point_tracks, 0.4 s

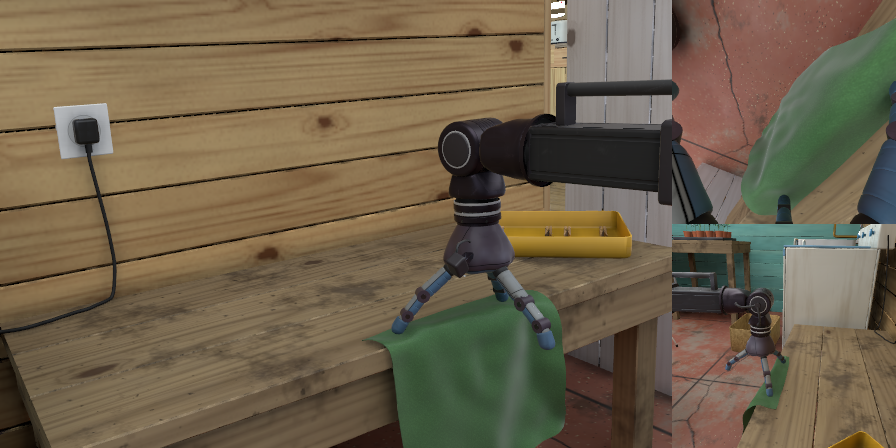R 194 143 896, 8 98 19, -53 -12 84, 142, tips 0 -109 127, 95 56 128, -96 56 128. Camera 762, -6 -97 -22
0: (477.4, 242.5, 0.873)
1: (527.2, 346.8, 0.828)
2: (440.4, 315.4, 0.964)
3: (0.000, -0.109, 0.127)
4: (0.095, 0.056, 0.128)
5: (-0.096, 0.056, 0.128)

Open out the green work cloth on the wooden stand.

0: (475.8, 242.8, 0.874)
1: (529.0, 345.3, 0.826)
2: (441.6, 318.0, 0.963)
3: (0.000, -0.109, 0.126)
4: (0.092, 0.050, 0.132)
5: (-0.093, 0.053, 0.131)
